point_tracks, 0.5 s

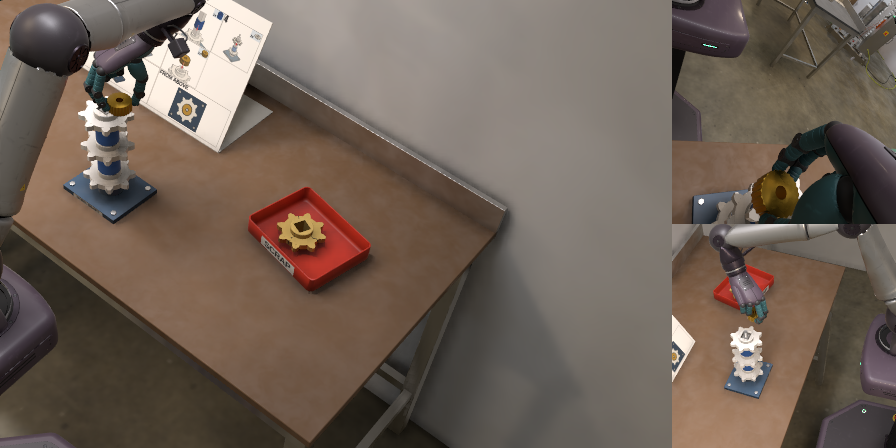R -384 -219 1565, -15 67 73, -94 14 -32, 36, tips 16 21 124, 24 72 125, 6 72 125, -10 43 56, -22 42 51. Camera 1320, 15 -67 -73
0: (115.9, 44.0, 1.478)
1: (134.2, 97.9, 1.574)
2: (102.1, 101.0, 1.556)
3: (0.016, 0.021, 0.124)
4: (0.024, 0.072, 0.125)
5: (0.006, 0.072, 0.125)
6: (-0.010, 0.043, 0.056)
7: (-0.022, 0.042, 0.051)

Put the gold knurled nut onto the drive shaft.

0: (104.1, 31.4, 1.498)
1: (117.6, 83.9, 1.595)
2: (96.2, 90.0, 1.575)
3: (0.018, 0.042, 0.118)
4: (0.023, 0.060, 0.123)
5: (0.006, 0.061, 0.122)
